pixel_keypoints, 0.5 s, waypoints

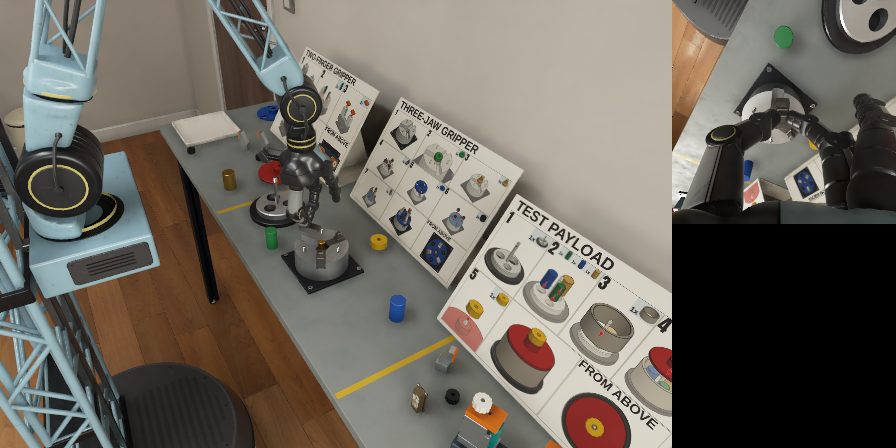R -65 -20 1114, 3 78 62, 40 -58 71, 4, tips 0 -16 175, 30 98 175, 0 11 177, -30 95 176. Camera 784, 0 -79 -61

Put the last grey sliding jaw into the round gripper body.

R464427501465497503470491498t500517492i500500500m500474486r500500500
